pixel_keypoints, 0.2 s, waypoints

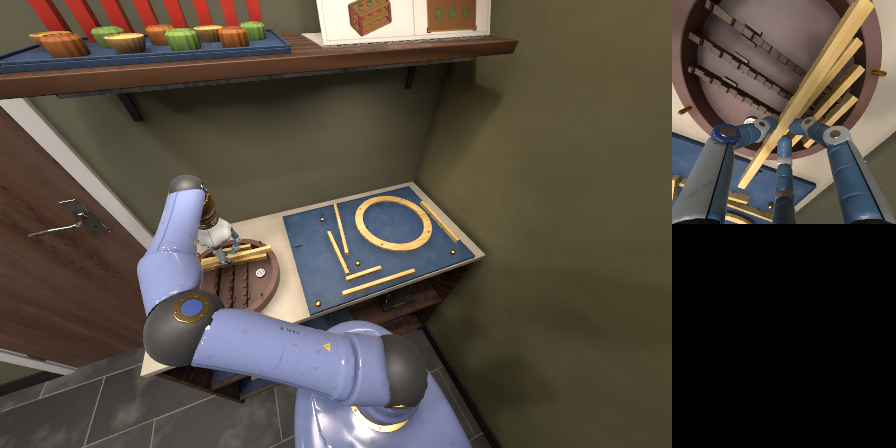R -335 97 697, 1 68 73, -31 -69 65, 15, tips 0 -17 147, 11 8 146, -13 8 146. Base. Camera 1531, 0 -69 -73

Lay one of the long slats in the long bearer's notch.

R373512518389554520389544512t500501499i501499500m499500501 B500500500
